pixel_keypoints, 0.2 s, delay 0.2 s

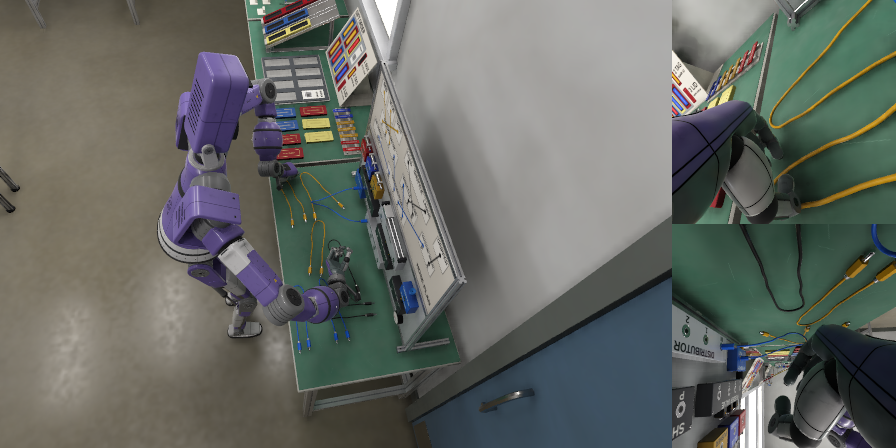R 40 80 1634, 40 -91 13, -49 -9 87, 6, tips 18 32 106, 18 62 107, 6 44 74, -10 41 66. L -216 -189 1940, -21 36 91, -78 49 -38, 10, tips 17 -29 107, 18 -66 107, 6 -43 74, -10 -40 66. Base. Camera 1576, 8 -52 -85

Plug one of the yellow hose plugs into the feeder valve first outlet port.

R497574500512531497507530503t500499500i501501500m500500501r500500500 L455411490449433490454429490t500500500i500500500m500500500r500500499 B500500500
